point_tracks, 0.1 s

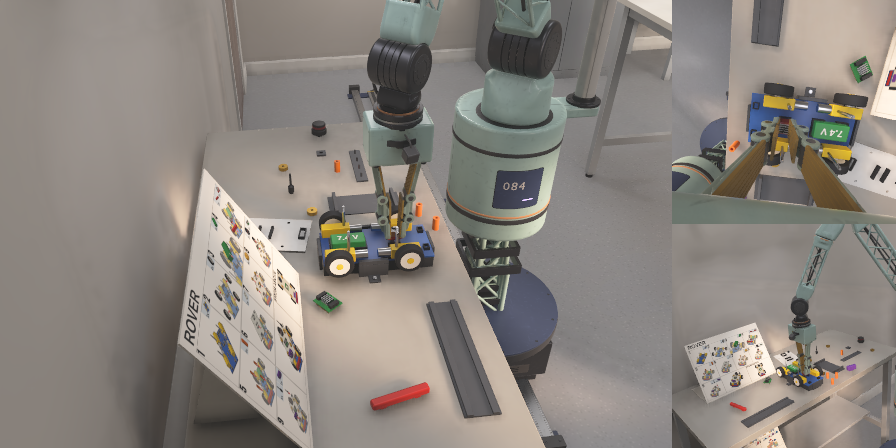R 119 2 1232, 3 81 58, -99 9 -7, 17. Base. Camera 798, -3 -81 -58
0: (394.9, 173.3, 1.162)
1: (402.1, 223.1, 1.233)
2: (384.3, 224.7, 1.230)
base: (0.000, 0.000, 0.000)

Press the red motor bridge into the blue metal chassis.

0: (395.3, 172.8, 1.159)
1: (400.0, 223.1, 1.230)
2: (386.3, 224.1, 1.228)
